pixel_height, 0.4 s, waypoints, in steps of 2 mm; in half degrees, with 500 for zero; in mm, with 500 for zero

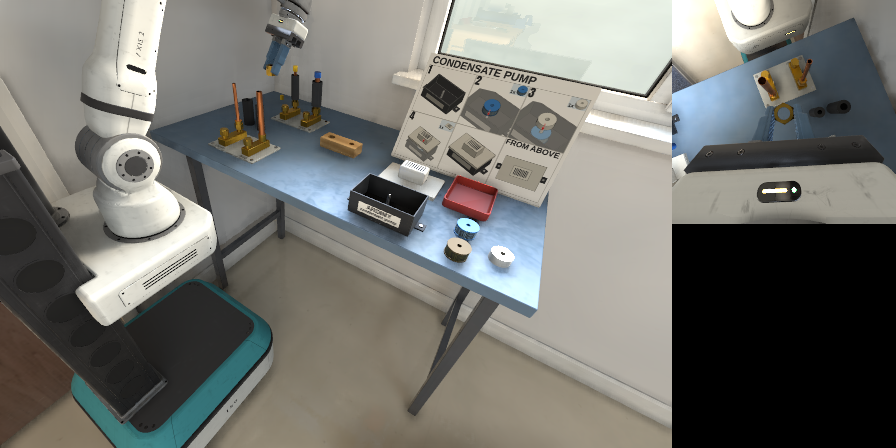R -152 219 886, -37 87 -33, -66 1 75, 27. Camera 1222, 6 64 76, 100 -9 0

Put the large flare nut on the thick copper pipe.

R265066506500447501497
